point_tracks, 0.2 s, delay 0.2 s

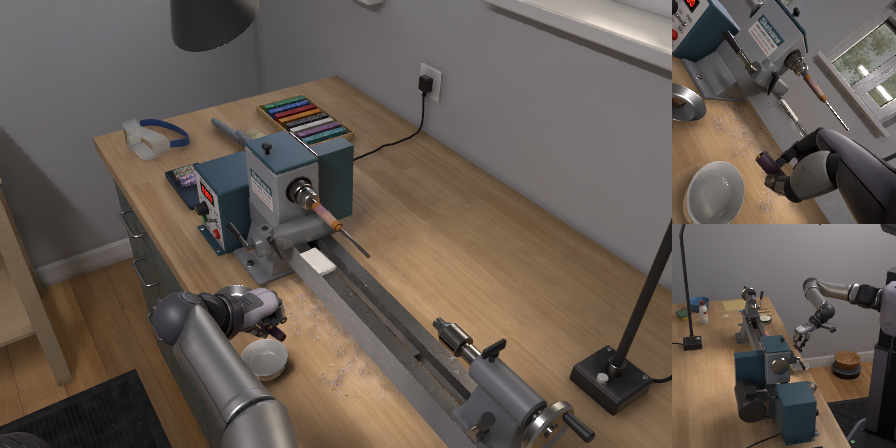R -105 162 954, 22 62 75, 66 -67 35, 4, tips 13 27 104, 13 52 105, 6 37 55, -8 35 49. Camera 817, 0 -80 -60
0: (242.4, 284.2, 0.864)
1: (262.7, 331.2, 0.950)
2: (273.4, 320.0, 0.959)
3: (0.013, 0.027, 0.104)
4: (0.013, 0.052, 0.105)
5: (0.006, 0.037, 0.055)
6: (-0.008, 0.035, 0.049)

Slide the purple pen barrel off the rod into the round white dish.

0: (239.3, 308.8, 0.911)
1: (255.8, 353.5, 0.994)
2: (264.2, 344.7, 1.003)
3: (0.013, 0.034, 0.102)
4: (0.014, 0.046, 0.103)
5: (0.005, 0.037, 0.055)
